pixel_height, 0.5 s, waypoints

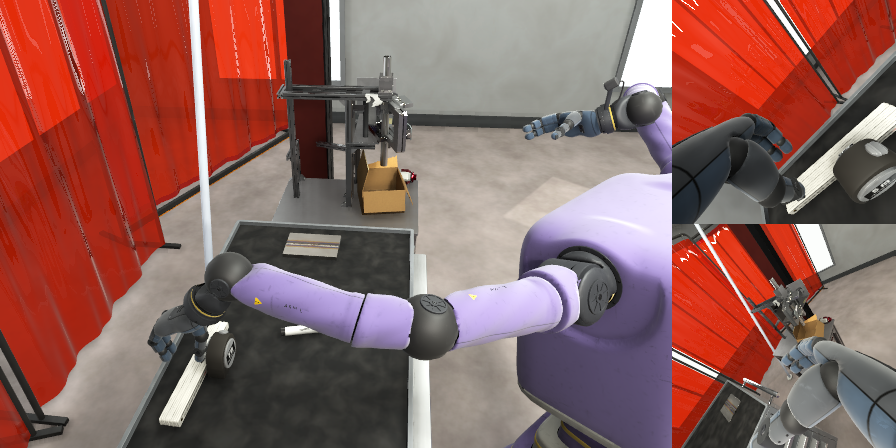R 458 479 1092, -90 31 -31, -22 32 92, 83, tips 17 -11 104, 26 92 107, 7 92 107. L -265 644 603, -5 100 -8, 99 3 -16, 38, tips 16 -14 107, 26 -68 108, 7 -68 108. Camera 741, -1 55 84, 100 2 0

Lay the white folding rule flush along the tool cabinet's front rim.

R542132262500500500500 L182371042510502500526t500514499i500488498m500488498
